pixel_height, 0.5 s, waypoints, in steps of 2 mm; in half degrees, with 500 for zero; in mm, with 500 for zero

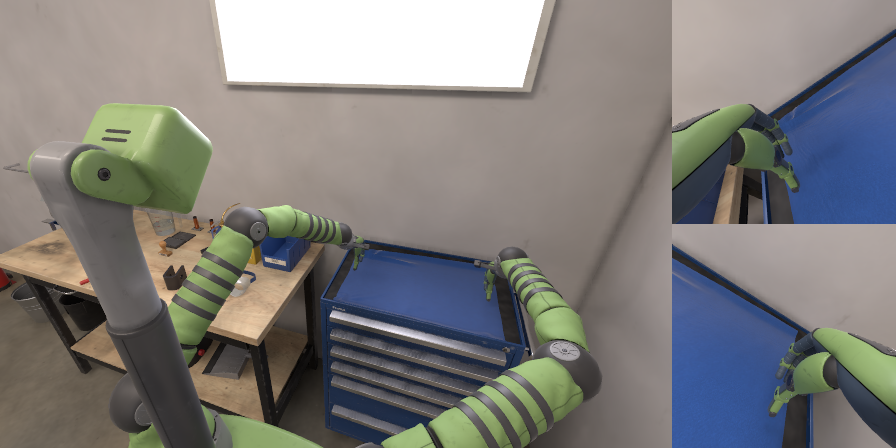R 534 739 852, 2 100 5, 37 -5 93, 33, tips 15 17 147, 23 65 144, 6 65 144. L 80 735 1028, 6 99 14, -37 16 -92, 33, tips 15 -17 147, 23 -65 143, 6 -65 143. Camera 1761, 0 48 88, 100 1 0

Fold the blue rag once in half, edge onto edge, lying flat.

R493316505487495506501t500499500i500500500m500500500 L346283506478495509500t499500500i500500500m500500500
